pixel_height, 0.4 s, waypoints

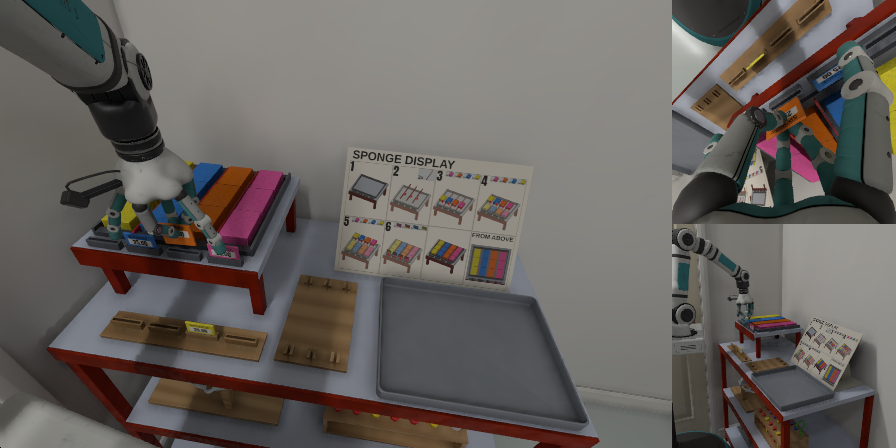R -254 361 427, 1 100 10, 14 -10 99, 1, tips 0 -7 145, 89 -29 145, 5 7 147, -6 7 148, -89 -29 145. Base. Camera 596, 3 62 78, 100 -5 0

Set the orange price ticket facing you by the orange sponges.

R177231221500500500499t499513492i500500500m489487489r510490492l500500500 B500500500
